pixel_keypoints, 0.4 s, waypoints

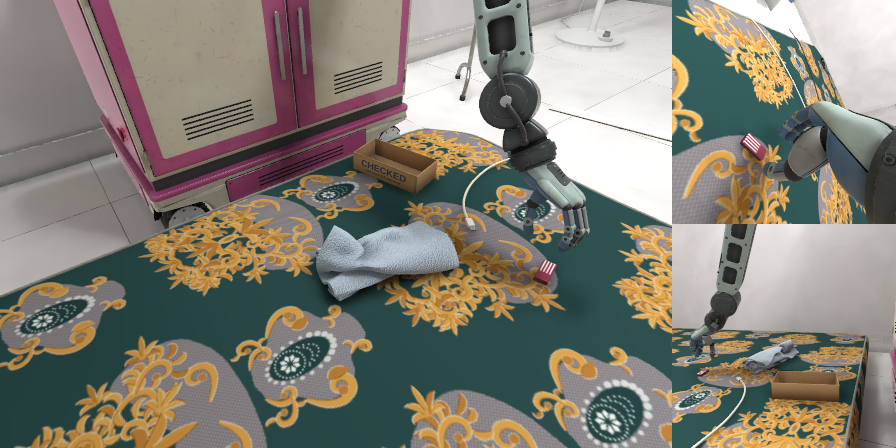R 334 17 639, -8 89 45, 77 35 -54, 40, tips 13 13 105, 18 65 105, 3 66 105, -10 66 102, -23 68 92. Camera 507, -3 -77 -64

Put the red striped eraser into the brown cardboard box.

R741418509694515509737536505t500500500i500500500m500500500r500500500
